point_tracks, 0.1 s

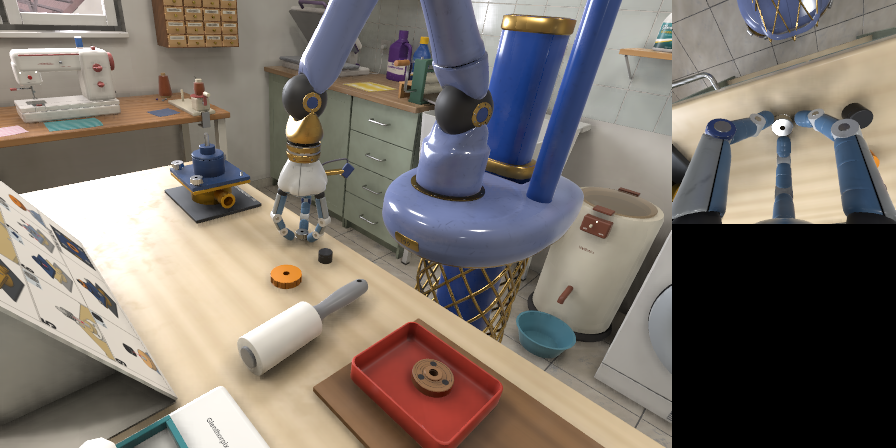R -66 14 784, -6 87 48, -8 48 -88, 29, tips 0 -22 147, 20 12 146, -20 11 146. Base. Camera 410, 6 -88 -48
0: (302.2, 172.0, 0.726)
1: (302.9, 223.9, 0.806)
2: (299.0, 236.4, 0.763)
3: (0.000, -0.022, 0.147)
4: (0.020, 0.012, 0.146)
5: (-0.020, 0.011, 0.146)
base: (0.000, 0.000, 0.000)

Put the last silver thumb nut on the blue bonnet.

0: (302.2, 171.9, 0.726)
1: (302.6, 224.8, 0.802)
2: (299.3, 235.3, 0.766)
3: (0.000, -0.017, 0.147)
4: (0.016, 0.010, 0.146)
5: (-0.016, 0.009, 0.146)
